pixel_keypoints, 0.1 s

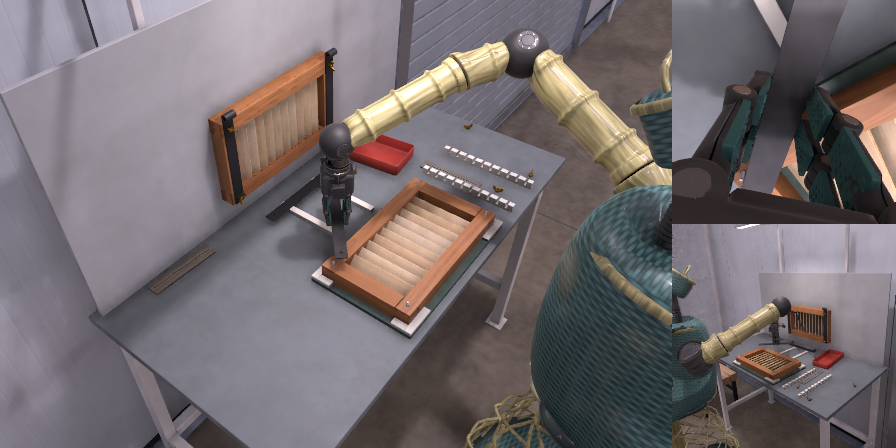R 2 -26 1517, 0 72 69, 100 -6 7, 32. Base. Camera 1127, 0 -72 -69

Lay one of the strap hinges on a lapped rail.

R505444483501498484509496484 B500500500
